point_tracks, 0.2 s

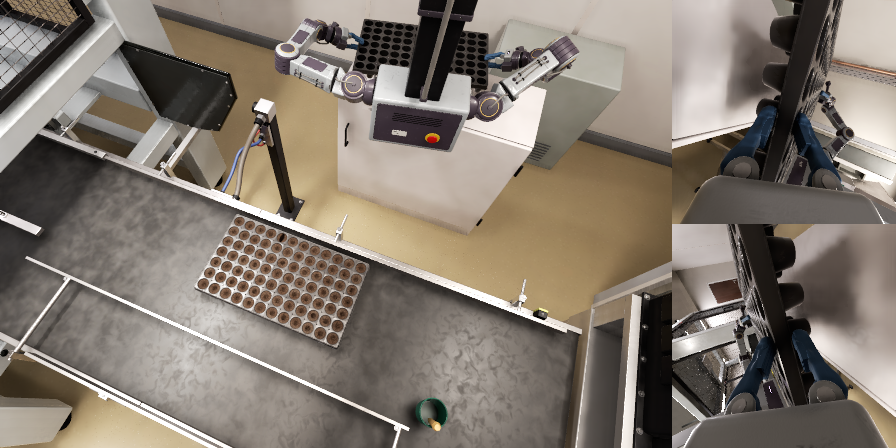R 612 -653 1530, -82 -20 54, 40 47 79, 19. L 95 -743 1577, 91 12 40, 41 -32 -85, 17. Base. Camera 1266, 0 -44 -90
0: (519.9, 59.0, 1.466)
1: (487.2, 56.1, 1.515)
2: (488.0, 64.0, 1.545)
10: (331.3, 34.0, 1.530)
11: (360.0, 39.9, 1.561)
12: (355.9, 46.3, 1.593)
base: (0.000, 0.000, 0.000)

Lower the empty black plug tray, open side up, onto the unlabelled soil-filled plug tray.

0: (520.0, 59.3, 1.466)
1: (487.4, 58.3, 1.522)
2: (487.9, 62.3, 1.538)
10: (330.8, 34.5, 1.530)
11: (358.7, 41.3, 1.567)
12: (356.5, 44.9, 1.585)
base: (-0.005, 0.000, 0.045)
